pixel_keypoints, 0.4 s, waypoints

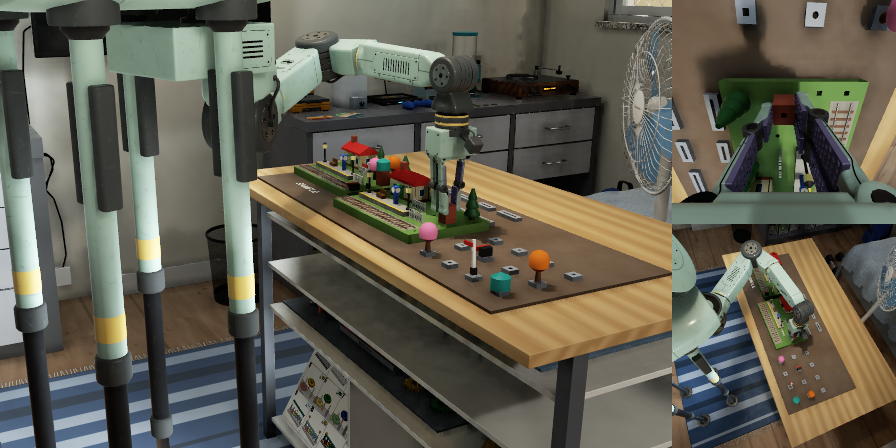R 217 -42 1558, -1 96 29, -88 13 -45, 23. Base. Camera 478, 0 -96 -29

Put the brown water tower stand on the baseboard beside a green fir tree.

R613378501622466503598472499 B500500500
